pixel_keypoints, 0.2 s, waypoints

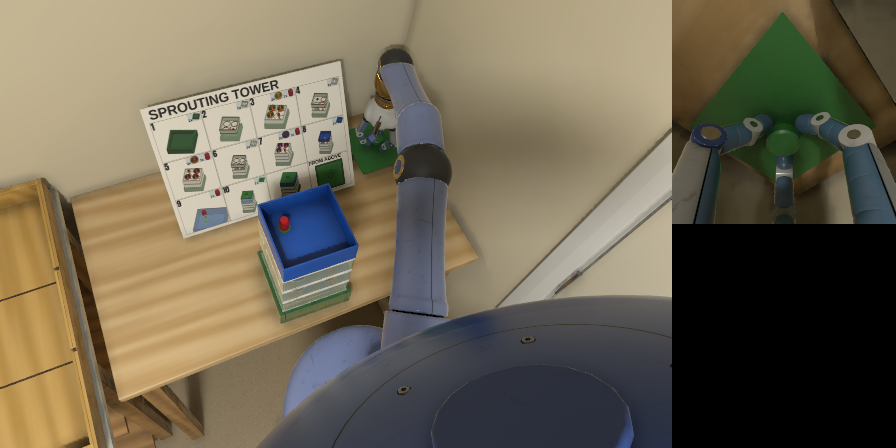R 103 -211 1311, -9 48 87, -64 -70 32, 27, tips 0 -21 146, 18 11 146, -19 11 146. Base. Camera 1047, 9 -49 -86

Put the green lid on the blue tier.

R547327500545381501534366499t500499500i496497500m504497500
